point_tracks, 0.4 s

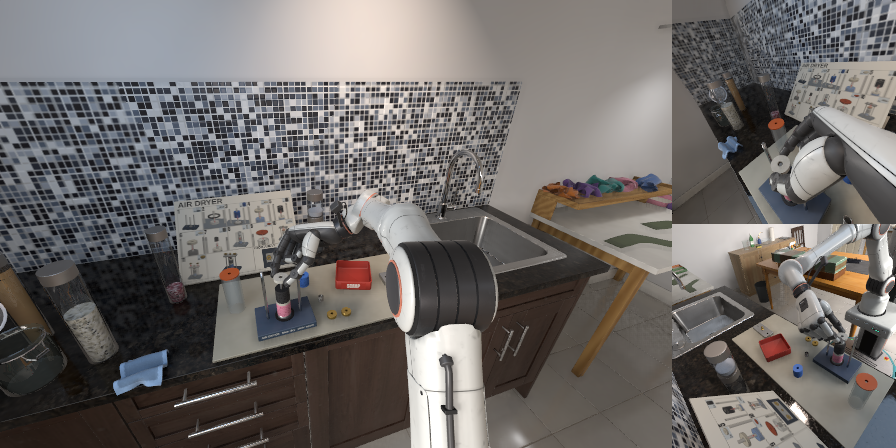R -142 135 735, -48 86 -15, -74 -31 59, 18, tips 21 39 176, 21 93 178, 9 64 90, -14 60 80, -31 59 73. Camera 618, 0 -89 -46
0: (303.8, 234.7, 0.753)
1: (285.8, 277.1, 0.724)
2: (276.7, 271.1, 0.746)
3: (0.021, 0.039, 0.176)
4: (0.021, 0.093, 0.178)
5: (0.009, 0.064, 0.090)
6: (-0.014, 0.060, 0.080)
7: (-0.031, 0.059, 0.073)

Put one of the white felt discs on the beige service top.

0: (303.6, 231.1, 0.749)
1: (283.7, 272.5, 0.724)
2: (278.2, 268.8, 0.738)
3: (0.022, 0.048, 0.174)
4: (0.022, 0.082, 0.176)
6: (-0.015, 0.060, 0.080)
7: (-0.030, 0.059, 0.073)
